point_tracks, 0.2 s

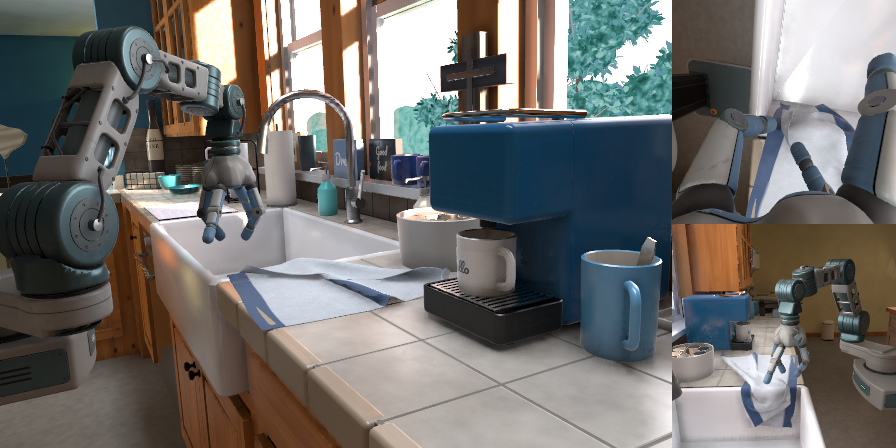R -212 17 1141, 5 98 17, 98 -2 -18, 34, tips 0 -27 157, 123 0 138, 0 26 157, -124 0 138. Camera 285, -5 -98 -17
0: (226.9, 173.3, 1.120)
1: (219.5, 231.7, 1.146)
2: (244.4, 231.3, 1.136)
3: (0.000, -0.027, 0.157)
4: (0.123, 0.000, 0.138)
5: (0.000, 0.026, 0.157)
6: (-0.124, 0.000, 0.138)

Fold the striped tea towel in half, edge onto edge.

0: (231.1, 172.3, 1.099)
1: (214.8, 232.2, 1.127)
2: (257.7, 231.1, 1.114)
3: (0.000, -0.049, 0.157)
5: (0.000, 0.048, 0.157)
